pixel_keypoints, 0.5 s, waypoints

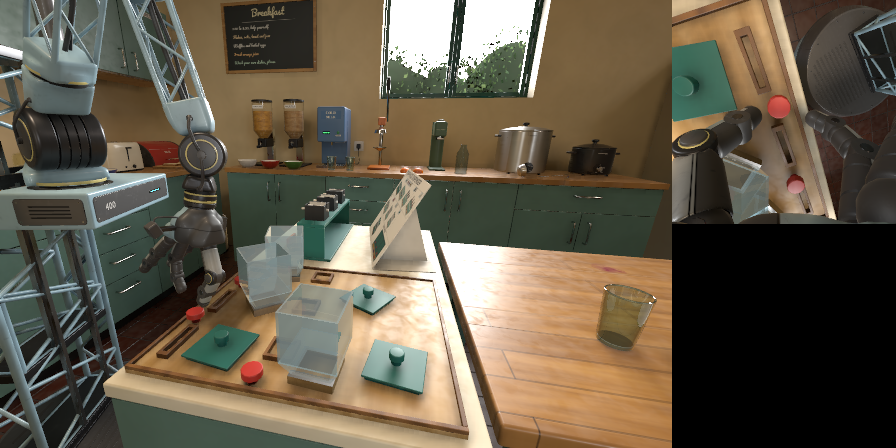R -300 135 631, -17 97 18, -84 -24 48, 51, tips 0 -39 176, 30 125 157, 0 36 178, -30 125 157. Base. Camera 394, 1 -96 -28

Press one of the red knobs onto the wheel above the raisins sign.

R362525511369616508347597512t500501499i500501500m500500500r500500500 B500500500
